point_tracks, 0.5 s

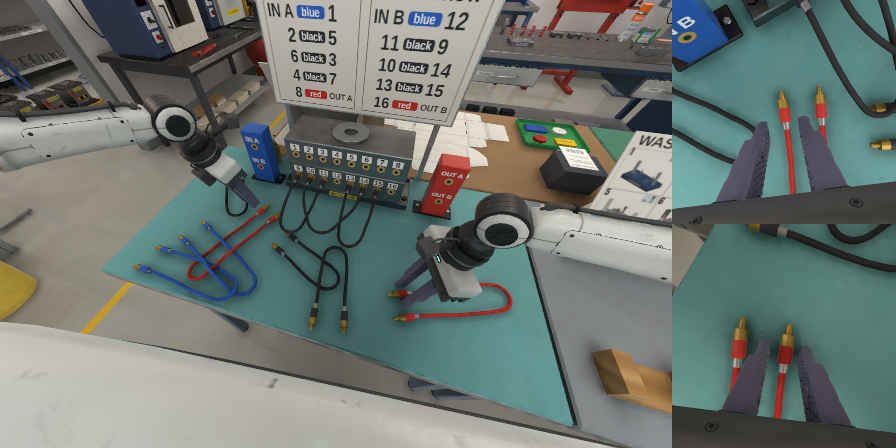R 154 153 501, -29 61 74, -9 -78 62, 32. L -236 -68 607, 17 42 89, 80 47 -37, 33. Base. Head 10 52. Camera 1360, 0 -62 -79
0: (437.4, 266.3, 0.413)
1: (407.1, 303.1, 0.485)
2: (400.6, 280.6, 0.517)
10: (220.5, 169.6, 0.500)
11: (254.5, 202.1, 0.597)
12: (241.8, 193.7, 0.617)
base: (0.000, 0.000, 0.000)
head: (0.176, 0.906)

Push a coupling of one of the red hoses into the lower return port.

0: (435.0, 267.8, 0.418)
1: (405.4, 303.9, 0.491)
2: (399.0, 281.5, 0.523)
10: (220.5, 169.6, 0.500)
11: (254.4, 202.1, 0.597)
12: (241.7, 193.7, 0.617)
head: (0.175, 0.905)
